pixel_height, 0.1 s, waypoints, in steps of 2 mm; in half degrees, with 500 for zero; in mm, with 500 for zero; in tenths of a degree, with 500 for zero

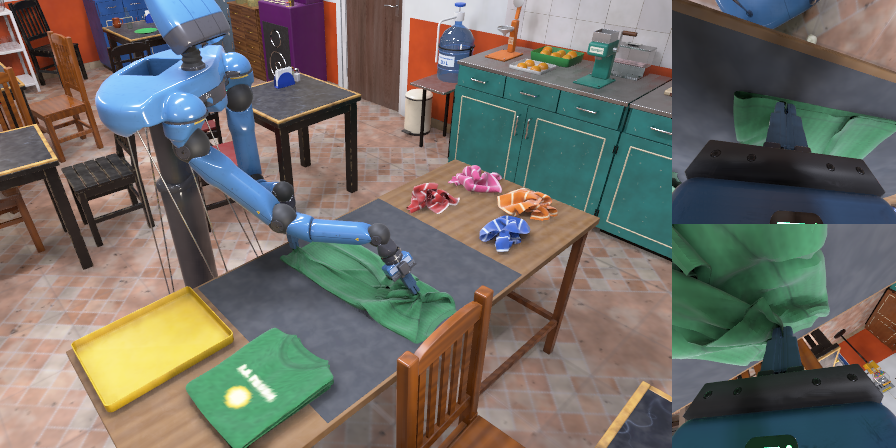R 217 1108 1256, 51 83 -22, 79 -35 51, 2. L -199 1142 1566, 11 99 -11, 70 0 71, 3. Base. Camera 1981, -2 56 83, 100 3 0

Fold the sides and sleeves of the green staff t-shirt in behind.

R415289429506507494498 L293245416501500501497 B500500500
